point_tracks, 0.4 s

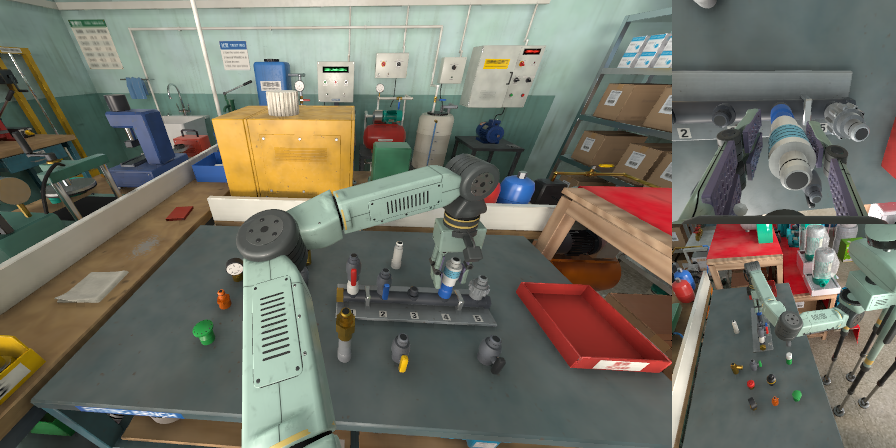R 264 121 569, 10 84 54, 99 -6 -10, 46. Base. Camera 515, 0 -84 -54
0: (456.8, 233.1, 0.504)
1: (433.6, 275.4, 0.572)
2: (463.1, 274.4, 0.566)
base: (0.000, 0.000, 0.000)

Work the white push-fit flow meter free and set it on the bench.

0: (461.0, 231.3, 0.502)
1: (434.4, 274.0, 0.568)
2: (463.7, 274.1, 0.564)
